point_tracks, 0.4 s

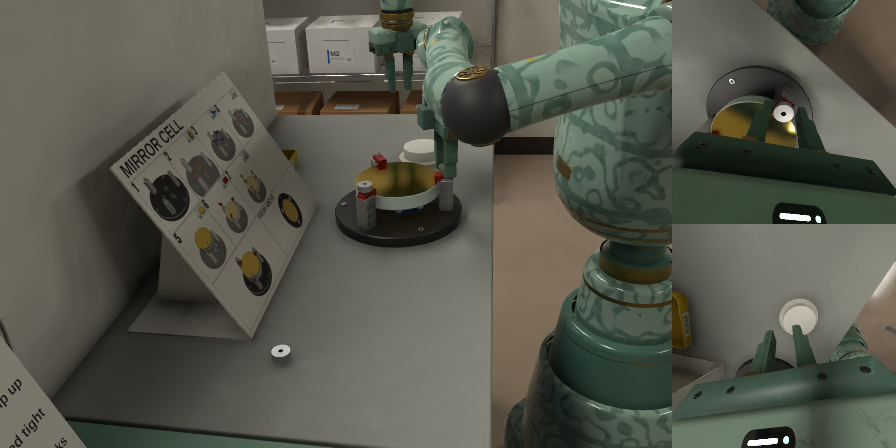R 133 -291 1418, 8 88 47, 94 -22 24, 24. L 190 -101 1176, 8 88 47, 19 45 -87, 34. Base. Camera 587, -8 -88 -48
0: (396.4, 25.4, 1.362)
1: (388.9, 85.5, 1.412)
2: (408.5, 81.9, 1.423)
10: (444.5, 98.4, 1.119)
11: (450.1, 171.1, 1.152)
12: (439.7, 159.2, 1.199)
base: (0.000, 0.000, 0.000)

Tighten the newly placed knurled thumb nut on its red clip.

0: (396.4, 25.4, 1.362)
1: (388.8, 85.5, 1.413)
2: (408.4, 81.9, 1.423)
10: (444.3, 98.4, 1.119)
11: (459.3, 167.2, 1.163)
12: (430.1, 163.0, 1.189)
